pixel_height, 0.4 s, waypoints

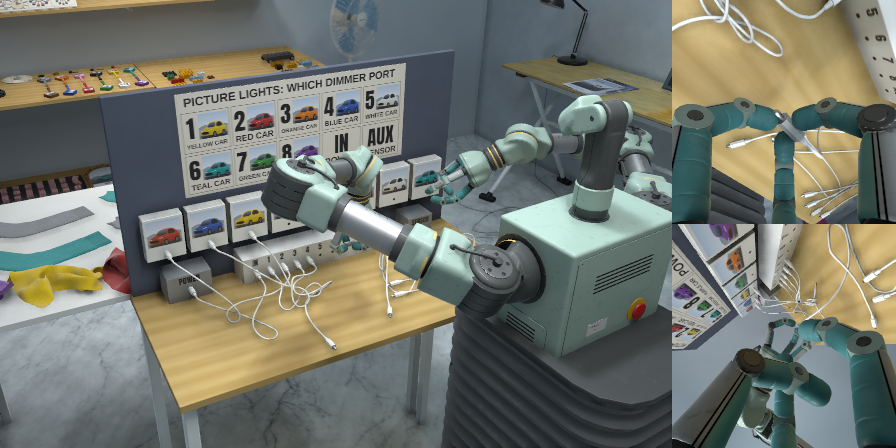R 237 697 1490, -87 50 -4, 27 40 -87, 34, tips 0 28 103, 20 12 146, -20 12 146. L 31 790 1369, -10 96 24, -34 -26 90, 15, tips 0 16 131, 13 -7 132, -14 -8 132. Base. Camera 924, 0 47 88, 100 0 0

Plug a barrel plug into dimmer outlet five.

R418195220497494502499t500500499i500500500m501501500 L354235152516529503497t500498499i499501499m501502499 B500500500
